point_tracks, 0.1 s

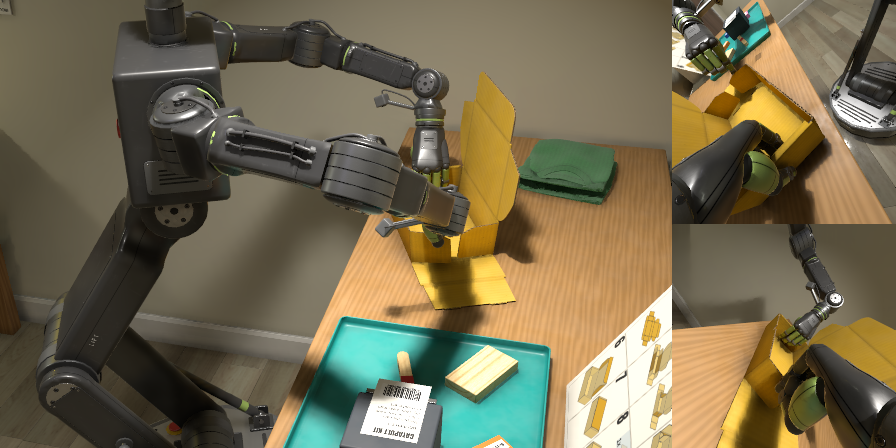R 184 29 1581, 18 63 76, -12 -75 65, 0, tips 21 44 80, 17 47 124, 6 44 75, -10 40 67, -23 39 60. L 180 -72 1830, 3 76 65, 6 -65 76, 4, tips 17 -36 124, 23 -56 125, 4 -53 124, -12 -53 120, -27 -53 109. Base. Camera 1732, -2 -86 -50
0: (428.5, 196.7, 1.490)
1: (436.2, 243.1, 1.575)
2: (434.0, 234.9, 1.588)
3: (0.021, 0.044, 0.080)
4: (0.017, 0.047, 0.124)
5: (0.006, 0.044, 0.075)
6: (-0.010, 0.040, 0.067)
7: (-0.023, 0.039, 0.060)
10: (421.6, 142.9, 1.752)
11: (419.4, 185.7, 1.839)
12: (419.5, 192.5, 1.821)
13: (0.017, -0.036, 0.124)
14: (0.023, -0.056, 0.125)
15: (0.004, -0.053, 0.124)
16: (-0.012, -0.053, 0.120)
17: (-0.027, -0.053, 0.109)
base: (0.000, 0.000, 0.000)

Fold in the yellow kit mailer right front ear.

0: (428.6, 196.8, 1.491)
1: (436.2, 243.1, 1.575)
2: (434.0, 234.9, 1.588)
3: (0.022, 0.044, 0.081)
4: (0.017, 0.048, 0.124)
6: (-0.010, 0.040, 0.066)
10: (421.1, 145.4, 1.756)
11: (418.8, 188.4, 1.841)
12: (418.8, 194.3, 1.826)
13: (0.012, -0.064, 0.111)
14: (0.020, -0.038, 0.117)
15: (0.005, -0.048, 0.122)
